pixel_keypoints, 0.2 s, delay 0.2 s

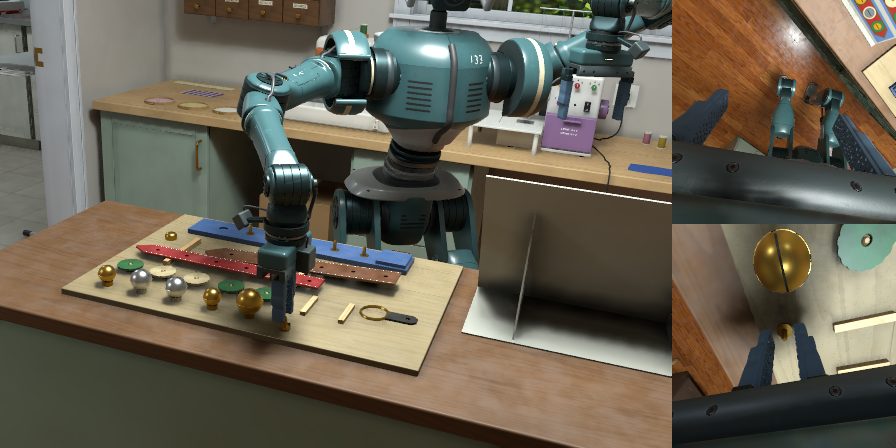R -85 136 1141, -6 93 35, 32 -31 89, 22. L 494 -215 1394, -6 93 35, -97 2 -24, 110. Base. Camera 581, 6 -93 -35

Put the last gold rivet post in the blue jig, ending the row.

R449528502444635511448628494 L764240500 B500500500
